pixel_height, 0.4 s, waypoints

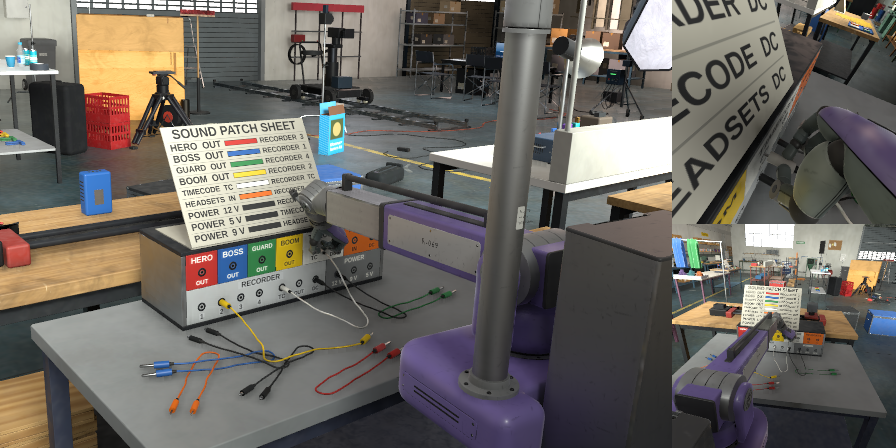R -18 620 1842, -31 92 23, 75 8 66, 0, tips 17 37 104, 19 56 103, 7 33 70, -8 29 64, -17 31 57. Base. Camera 751, 1 28 96, 100 -4 0

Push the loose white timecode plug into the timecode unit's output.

R316253130500499500500t504518487i504483488m500500500r500500498l501500501
